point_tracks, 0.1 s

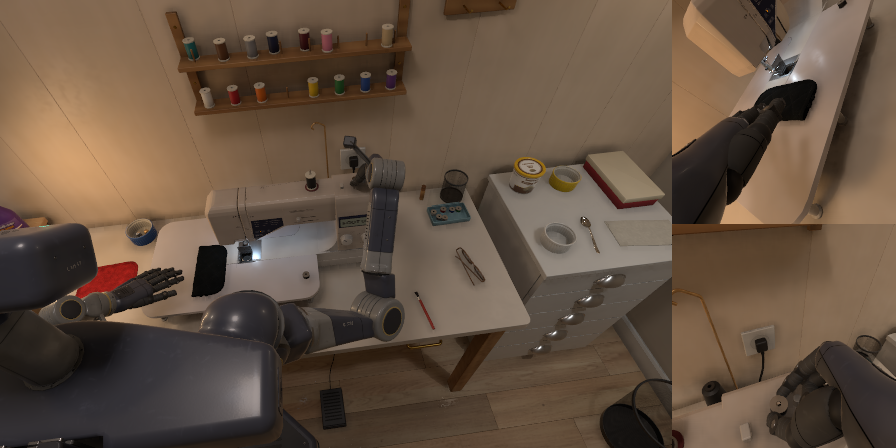R 56 -122 1004, -47 31 83, 52 -66 54, 8, tips 15 31 124, 15 62 125, 7 45 64, -10 42 58, -22 41 52. L -492 226 1016, 9 51 85, -60 71 -36, 29, tips 56 -104 74, 27 -144 97, 4 -153 101, -18 -145 98, -40 -123 85. Base. Camera 1749, -4 -64 -77
0: (381.3, 157.4, 0.905)
1: (353.4, 180.8, 0.996)
2: (358.4, 174.8, 1.011)
3: (0.015, 0.031, 0.124)
4: (0.015, 0.062, 0.125)
5: (0.007, 0.045, 0.064)
6: (-0.010, 0.042, 0.058)
7: (-0.022, 0.041, 0.052)
10: (130.2, 289.9, 0.913)
11: (147.7, 312.8, 1.007)
12: (161.8, 298.5, 1.025)
13: (0.056, -0.104, 0.074)
14: (0.027, -0.144, 0.097)
15: (0.004, -0.153, 0.101)
16: (-0.018, -0.145, 0.098)
17: (-0.040, -0.123, 0.085)
base: (0.000, 0.000, 0.000)

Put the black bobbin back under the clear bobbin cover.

0: (381.4, 156.6, 0.903)
1: (354.1, 179.3, 0.997)
2: (357.8, 174.9, 1.008)
3: (0.016, 0.037, 0.123)
4: (0.017, 0.056, 0.123)
5: (0.006, 0.045, 0.064)
7: (-0.021, 0.041, 0.052)
10: (130.1, 289.9, 0.913)
11: (147.7, 312.8, 1.007)
12: (161.7, 298.5, 1.025)
14: (0.027, -0.143, 0.098)
17: (-0.040, -0.122, 0.085)
